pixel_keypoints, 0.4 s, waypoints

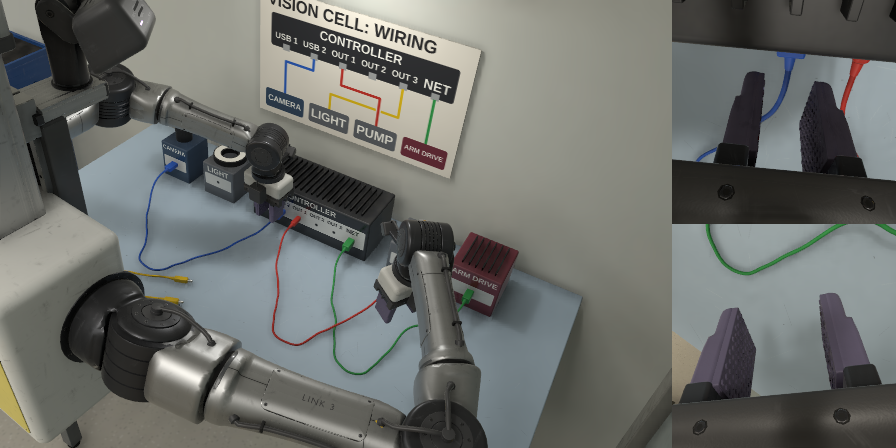R 107 142 1097, -17 64 75, 86 -27 43, 45. L -146 -30 1386, -5 73 68, 83 41 -38, 27. Base. Camera 968, 8 -76 -65

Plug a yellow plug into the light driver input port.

R578559500544629500575611500 L391431461401509457390487469 B500500500
